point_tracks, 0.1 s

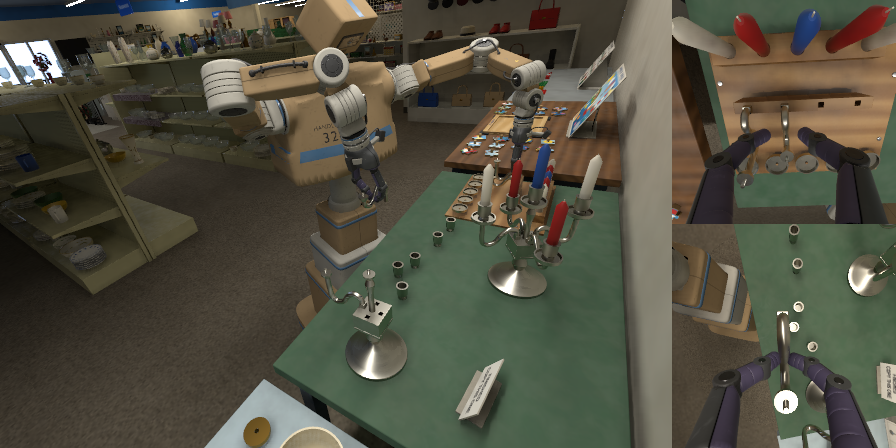R 92 -69 799, 31 71 64, 66 32 -68, 6, tips 0 -11 145, 0 11 146. L 647 -209 1171, 12 84 53, -56 50 -66, 31, tips 0 24 146, 0 -23 147. Base. Camera 637, -12 -84 -53
0: (359.4, 154.0, 0.722)
1: (368.3, 193.6, 0.807)
2: (376.0, 196.3, 0.790)
3: (0.000, -0.011, 0.145)
4: (0.000, 0.011, 0.146)
10: (520.1, 132.4, 1.108)
11: (512.7, 167.9, 1.155)
12: (515.5, 162.6, 1.188)
13: (0.000, 0.024, 0.146)
14: (0.000, -0.023, 0.147)
base: (0.000, 0.000, 0.000)

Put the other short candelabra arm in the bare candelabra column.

0: (359.5, 153.9, 0.722)
1: (369.2, 193.8, 0.805)
2: (375.2, 196.0, 0.792)
3: (0.000, 0.009, 0.135)
4: (0.000, -0.018, 0.129)
10: (519.8, 133.0, 1.109)
11: (512.4, 168.4, 1.156)
12: (515.2, 163.1, 1.189)
13: (0.000, 0.025, 0.146)
